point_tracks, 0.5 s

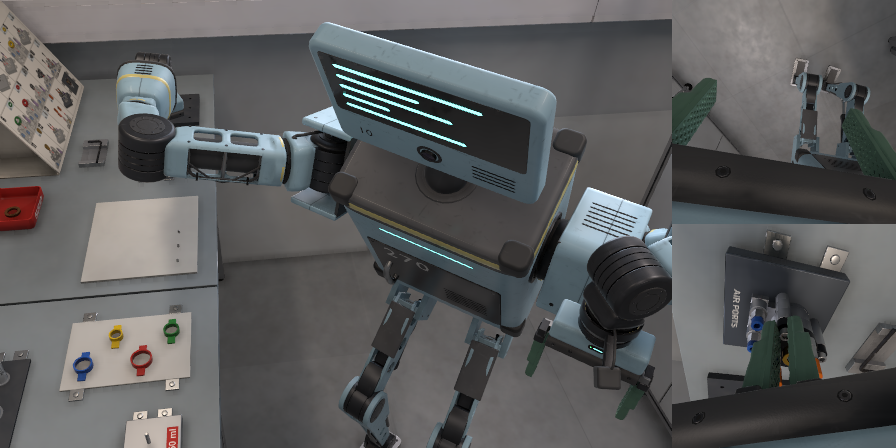R -421 -201 1513, -15 61 77, -81 37 -45, 9. L 318 215 838, -3 75 66, -85 -37 38, 110. Base. Camera 951, 3 -75 -66
0: (155.1, 100.2, 1.420)
1: (164.2, 136.8, 1.519)
2: (152.9, 140.5, 1.506)
10: (604.0, 327.7, 0.758)
11: (528.3, 363.3, 0.863)
12: (625.9, 409.3, 0.813)
base: (0.000, 0.000, 0.000)

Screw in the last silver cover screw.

0: (155.4, 100.3, 1.420)
1: (167.4, 136.9, 1.521)
2: (149.2, 140.8, 1.504)
10: (603.9, 327.6, 0.759)
11: (528.2, 363.2, 0.863)
12: (625.8, 409.2, 0.814)
